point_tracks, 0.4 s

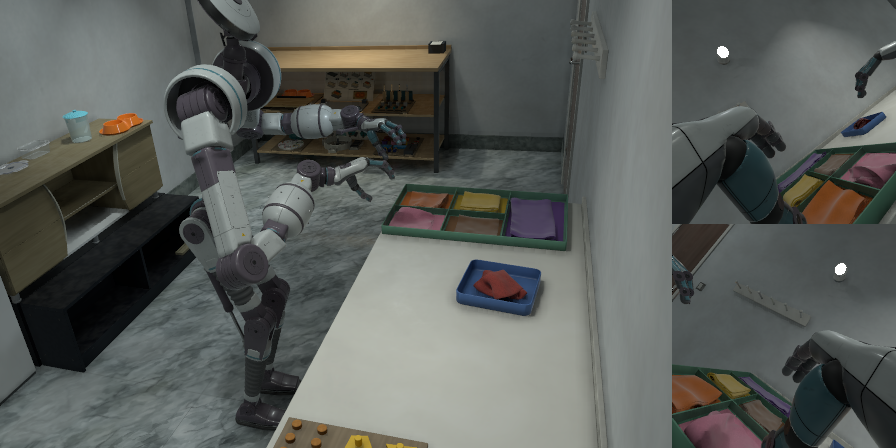R 146 -133 2101, 75 54 39, 65 -72 -26, 89, tips 21 3 153, 30 113 155, 6 112 154. L 219 -296 2392, 54 83 -15, -44 43 79, 92, tips 21 -2 153, 30 -114 155, 6 -115 155. Base. Camera 1024, -7 -89 -45
0: (351.7, 164.4, 2.054)
1: (367.0, 196.0, 2.115)
2: (388.1, 172.7, 2.086)
3: (0.021, 0.003, 0.153)
4: (0.030, 0.113, 0.155)
5: (0.006, 0.112, 0.154)
10: (374.1, 122.8, 2.410)
11: (383.9, 154.8, 2.436)
12: (398.5, 139.7, 2.347)
13: (0.021, -0.002, 0.153)
14: (0.030, -0.114, 0.155)
15: (0.006, -0.115, 0.155)
base: (0.000, 0.000, 0.000)

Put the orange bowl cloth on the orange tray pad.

0: (343.7, 159.6, 2.024)
1: (358.5, 192.7, 2.086)
2: (381.6, 167.1, 2.055)
3: (0.021, -0.003, 0.153)
4: (0.030, 0.118, 0.155)
5: (0.006, 0.119, 0.154)
10: (369.6, 117.2, 2.410)
11: (378.6, 150.0, 2.441)
12: (394.6, 133.1, 2.343)
13: (0.022, 0.006, 0.153)
14: (0.030, -0.121, 0.155)
15: (0.005, -0.122, 0.155)
